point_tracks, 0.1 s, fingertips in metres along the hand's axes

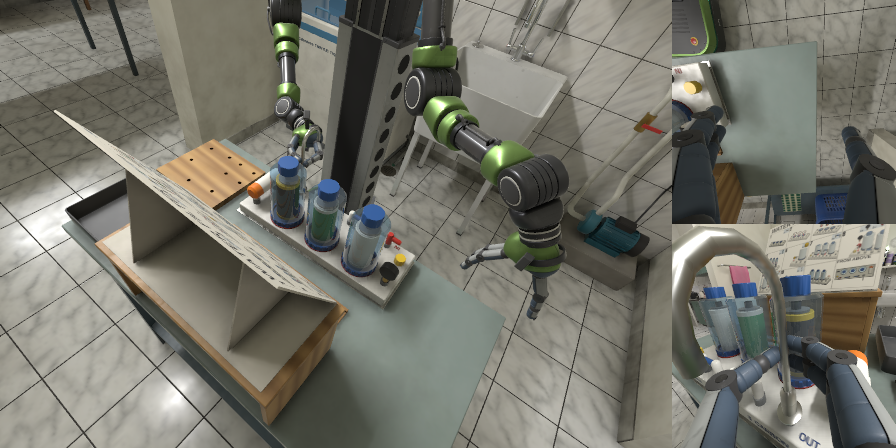R -91 -169 915, -7 78 -62, -99 -13 -6, 2, tips 0 -10 144, 12 8 146, -12 9 146. L 326 122 663, -13 64 76, 66 62 -42, 126, tips 0 75 145, 12 -73 147, -12 -73 147. Base. Camera 750, 12 -64 -76
0: (306.9, 134.4, 0.990)
1: (305.6, 161.8, 0.916)
2: (297.8, 160.7, 0.914)
3 thumb: (0.000, -0.010, 0.144)
4 index: (0.012, 0.008, 0.146)
5 middle: (-0.012, 0.009, 0.146)
10: (533.5, 249.6, 0.572)
11: (532.0, 311.5, 0.633)
12: (468.3, 260.0, 0.694)
13 thumb: (0.000, 0.075, 0.145)
14 index: (0.012, -0.073, 0.147)
15 middle: (-0.012, -0.073, 0.147)
base: (0.000, 0.000, 0.000)

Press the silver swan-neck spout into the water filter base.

0: (307.0, 135.2, 0.992)
1: (305.4, 162.5, 0.917)
2: (298.1, 161.5, 0.916)
3 thumb: (0.000, 0.007, 0.136)
4 index: (0.012, -0.006, 0.139)
5 middle: (-0.012, -0.007, 0.139)
10: (533.5, 249.6, 0.572)
11: (532.1, 311.4, 0.633)
12: (468.3, 259.9, 0.694)
13 thumb: (0.000, 0.074, 0.145)
